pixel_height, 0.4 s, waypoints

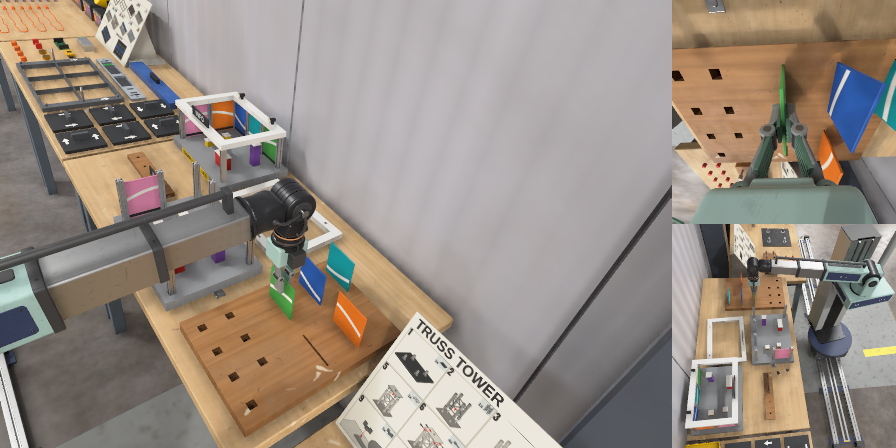R -8 730 696, 0 100 0, 79 0 62, 3. Base. Camera 805, 9 61 78, 99 -15 0

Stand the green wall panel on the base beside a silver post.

R283273109500500500497 B500500500
